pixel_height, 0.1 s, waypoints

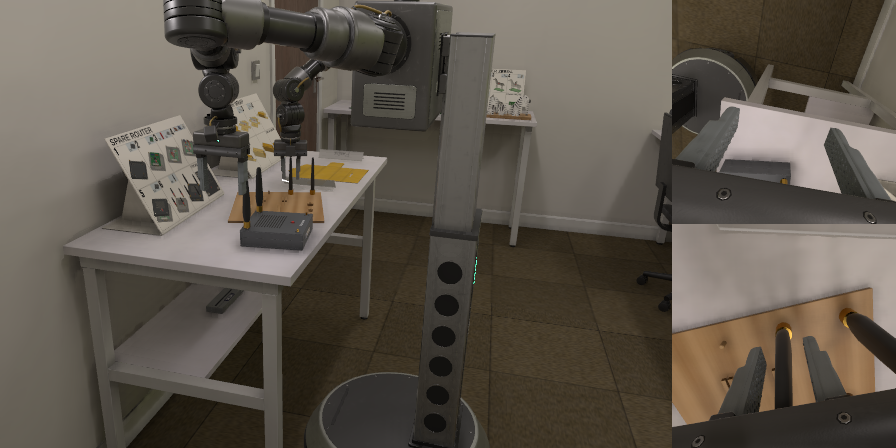R -142 522 1924, 0 100 1, 100 0 6, 36. L -238 359 1220, 0 100 0, -96 0 28, 80. Base. Camera 596, 1 34 94, 100 -2 0

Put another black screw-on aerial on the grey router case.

R290175074499499501464 L222186237500500500500 B500500500
